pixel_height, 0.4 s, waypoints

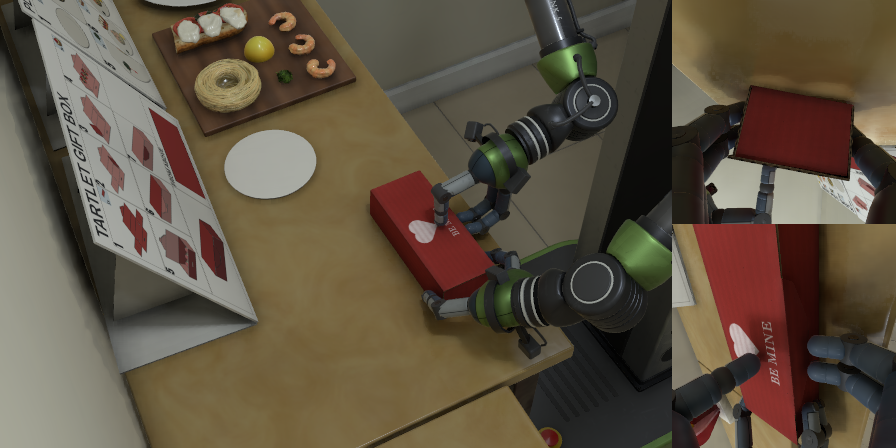R 94 970 756, -58 76 -29, 68 65 34, 35, tips 0 -27 130, 12 26 130, -12 25 131. L 109 985 677, -33 62 71, -88 6 -47, 75, tips 0 54 145, 12 -35 148, -12 -39 148. Base. Camera 1014, -5 78 62, 100 7 0

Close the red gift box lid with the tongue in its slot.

R460210062500500500501t500500500i500499501m500500500 L465278028500500500503t500502500i500498500m500497500 B500500500
